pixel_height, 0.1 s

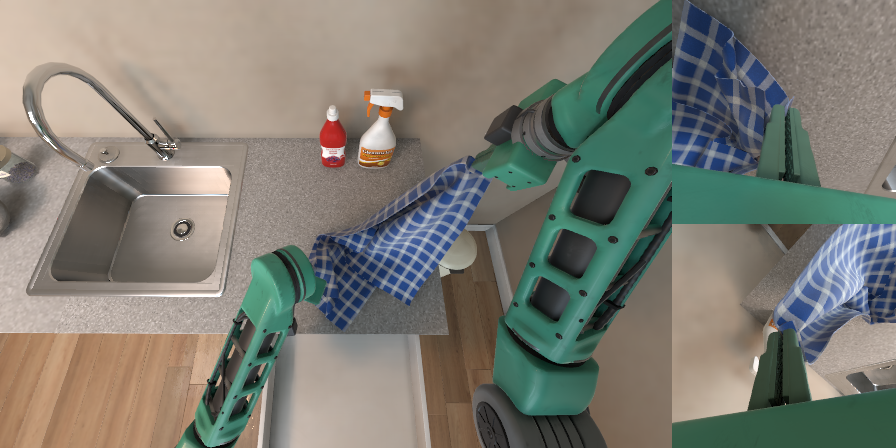R 234 343 239, 0 94 34, -48 30 -82, 3. L -78 602 76, 0 100 8, -94 -3 34, 3. Base. Head 0 69. Camera 846, 0 93 36, 100 0 0

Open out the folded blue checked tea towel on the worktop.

R480154515500497499503 L286274277504513503503 B500500500
